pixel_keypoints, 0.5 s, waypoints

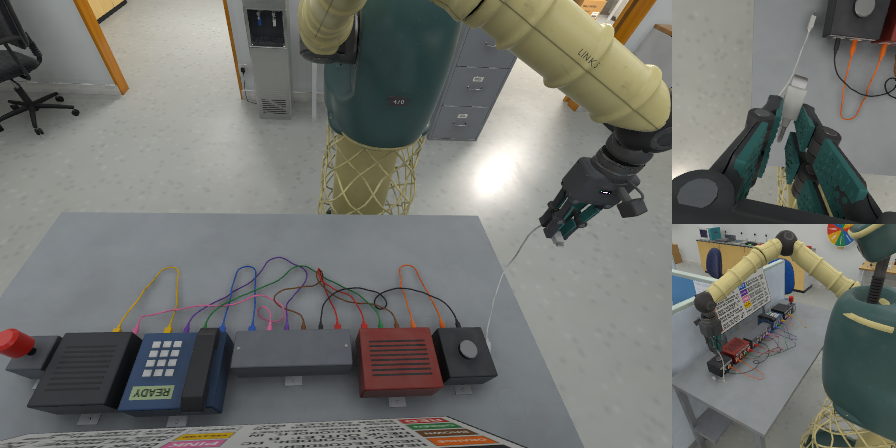R 450 1 614, -6 64 76, -99 -15 5, 15. Base. Camera 1593, 6 -64 -77

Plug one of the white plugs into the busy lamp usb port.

R797346364749436386737433386 B500500500
